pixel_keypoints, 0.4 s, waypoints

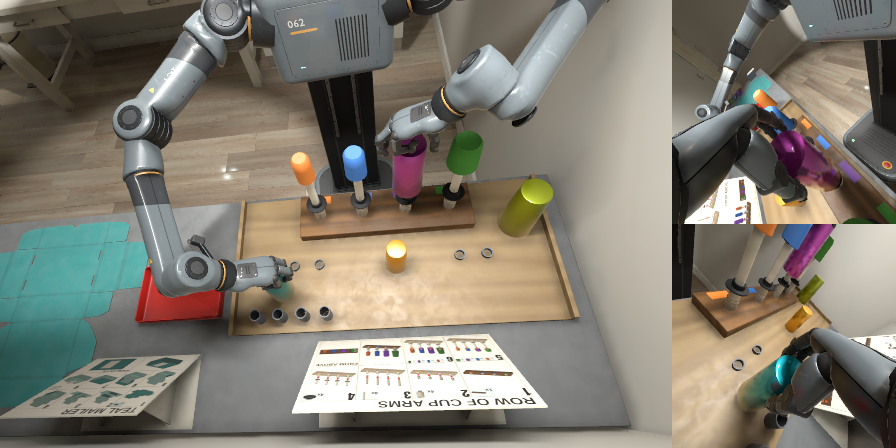R -157 130 859, 15 43 89, 95 -30 -2, 50, tips 16 13 124, 26 79 125, 6 78 125, -13 41 61. L 154 -162 751, 13 44 89, 99 3 -16, 84, tips 17 4 123, 28 -97 125, 6 -97 124, -13 -41 66. Base. Camera 948, -14 -43 -89

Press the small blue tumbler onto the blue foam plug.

R399529383410565398433554399t504533492i499484497m500482495r500501496 L576270353599349374546350376t499500500i500499500m500500500r500500499 B500500500
